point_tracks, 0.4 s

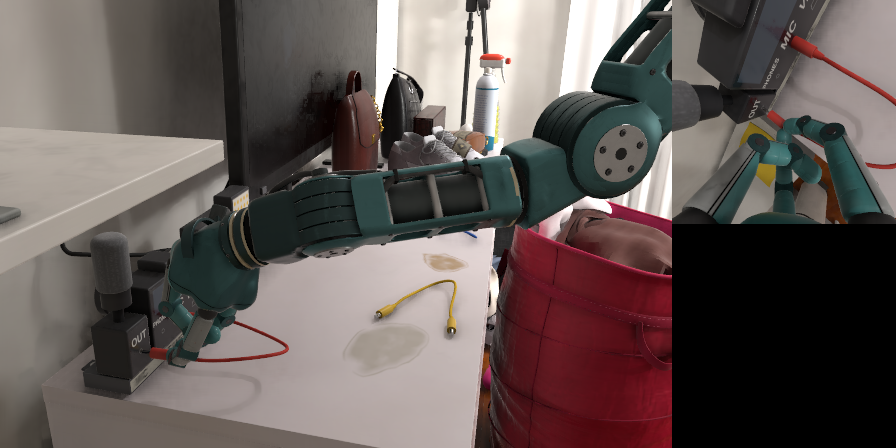R -174 134 667, -46 78 43, 83 55 -9, 13, tips 0 28 103, 7 4 149, -7 4 150. Base. Camera 405, 0 -94 -33
0: (217.6, 263.6, 0.616)
1: (163.2, 337.5, 0.669)
2: (187.9, 354.7, 0.666)
3: (0.000, 0.028, 0.103)
4: (0.007, 0.004, 0.149)
5: (-0.007, 0.004, 0.150)
base: (0.000, 0.000, 0.000)

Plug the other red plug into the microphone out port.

0: (212.9, 263.3, 0.617)
1: (163.7, 340.5, 0.669)
2: (178.6, 350.8, 0.667)
4: (-0.001, 0.000, 0.145)
5: (-0.001, 0.000, 0.146)
